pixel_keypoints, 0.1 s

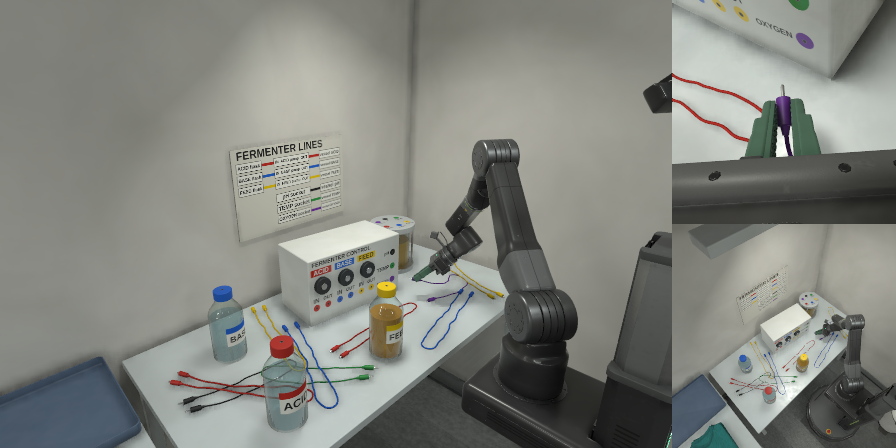R 296 194 1473, -73 61 31, 26 -18 95, 12. Base. Camera 1537, -3 -94 -33

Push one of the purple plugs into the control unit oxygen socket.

R605549490578578501579576493 B500500500
